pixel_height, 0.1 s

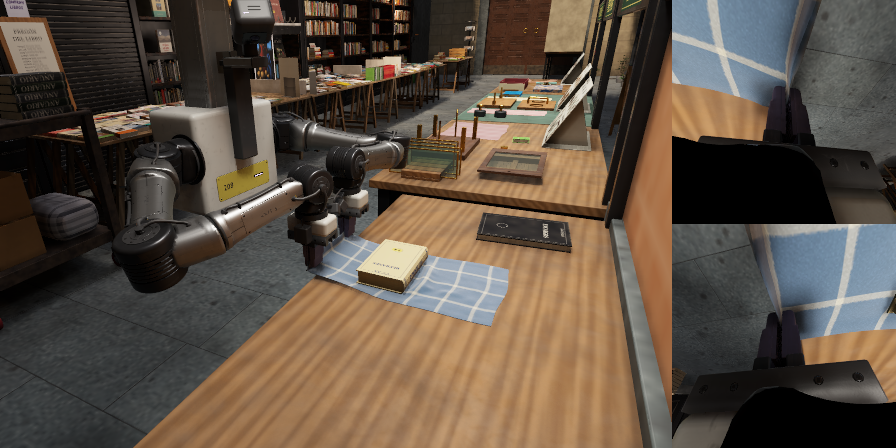R -62 445 833, 0 100 0, 88 0 -47, 3. L 15 444 979, 0 100 0, -88 0 47, 3. Camera 472, -1 40 92, 100 3 0

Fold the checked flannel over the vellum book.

R310256029500500500497 L343228029500500500503
